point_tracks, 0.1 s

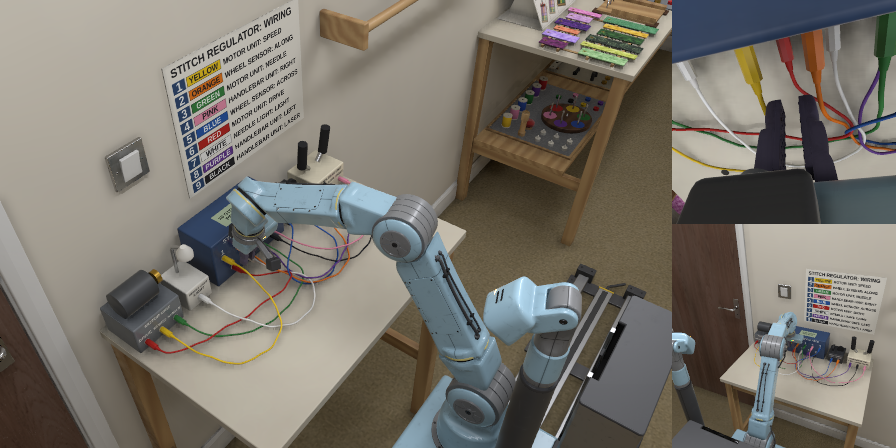R -202 77 1400, -17 63 76, 59 -55 59, 12. Base. Camera 1939, -1 -74 -67
0: (248.3, 223.5, 1.309)
1: (239.9, 261.5, 1.391)
2: (249.5, 253.3, 1.409)
base: (0.000, 0.000, 0.000)

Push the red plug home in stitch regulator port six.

0: (248.1, 224.9, 1.313)
1: (239.8, 262.7, 1.395)
2: (249.3, 254.6, 1.413)
